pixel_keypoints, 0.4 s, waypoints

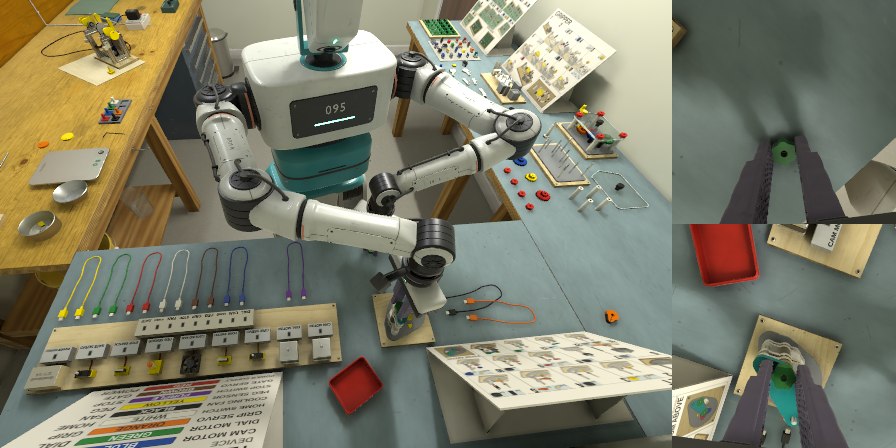R 142 182 668, -2 59 81, -29 -77 56, 24. L 106 74 899, -2 59 81, -84 -45 31, 23. Base. Camera 782, 2 -59 -81

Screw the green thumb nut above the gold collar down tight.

R575587499566641492560603506 L539500500531533496537537504 B500500500
